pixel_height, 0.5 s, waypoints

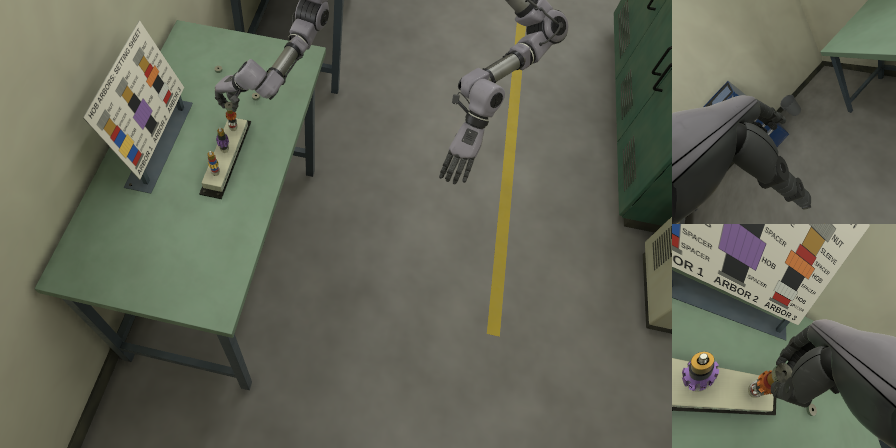R -317 1516 1324, 0 100 -2, -84 1 54, 22, tips 14 28 124, 22 65 125, 5 64 125, -12 43 56, -28 40 51. L 390 1372 1001, 0 100 0, 48 0 88, 96, tips 15 12 123, 26 -105 124, 5 -106 125, -16 -106 122, -40 -102 103. Base. Camera 1677, 3 87 50, 100 -3 0

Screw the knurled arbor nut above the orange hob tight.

R228105162502558500499t500499500i500501500m500500499r500500500l500500500 L452161305500500500500
